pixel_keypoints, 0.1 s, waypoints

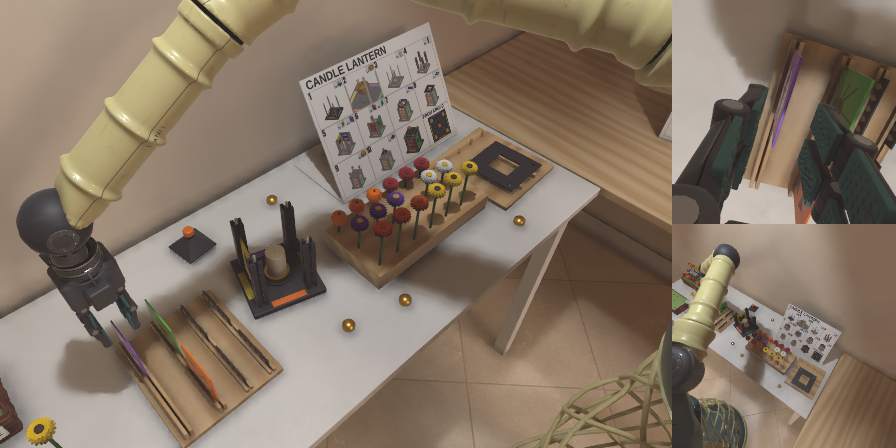R -356 156 837, 1 69 73, 73 -50 46, 36. Base. Camera 878, 0 -69 -73

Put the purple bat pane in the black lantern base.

R256584515270662518293640510 B500500500
